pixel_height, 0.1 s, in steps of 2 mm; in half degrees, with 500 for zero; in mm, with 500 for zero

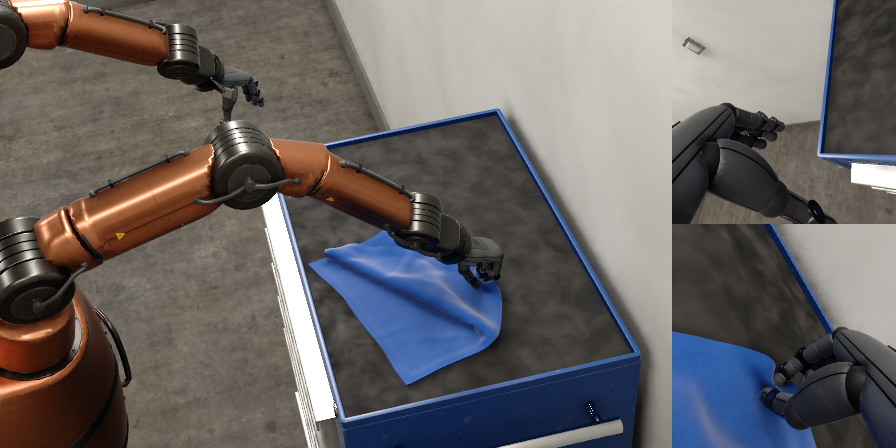R 110 1266 1321, 2 100 0, 91 -2 42, 0, tips 14 33 103, 15 47 104, 6 38 53, -9 36 47. L -274 1103 1612, 0 100 0, -55 0 -84, 81, tips 13 10 103, 18 -89 104, 3 -89 105, -11 -90 102. Camera 2238, -6 65 76, 100 10 0

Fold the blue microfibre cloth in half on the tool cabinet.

R479281486500498501500t501511496i501488496m500500500r500499500 L241115567
